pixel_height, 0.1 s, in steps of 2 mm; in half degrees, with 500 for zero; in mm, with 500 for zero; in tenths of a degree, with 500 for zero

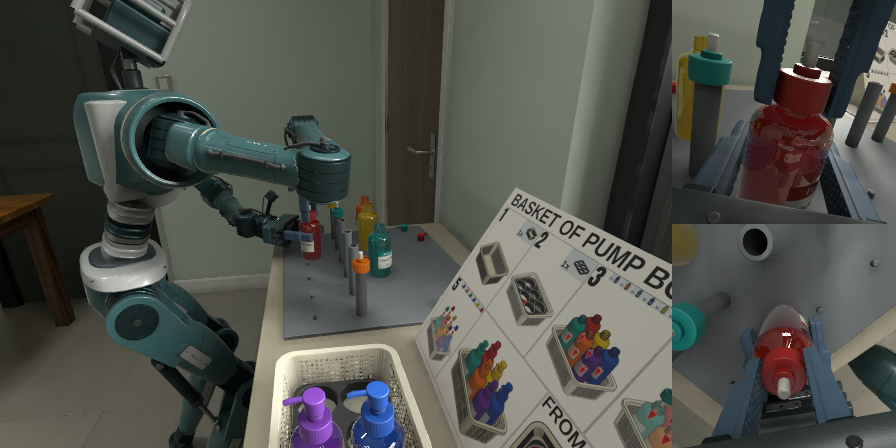R -78 298 905, 0 100 0, -38 0 -93, 32. L -70 346 901, 91 0 -43, -43 0 -91, 53. Base. Camera 1241, -1 34 94, 100 4 0

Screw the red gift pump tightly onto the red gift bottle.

R309214472500501500494 L313232448500499500490
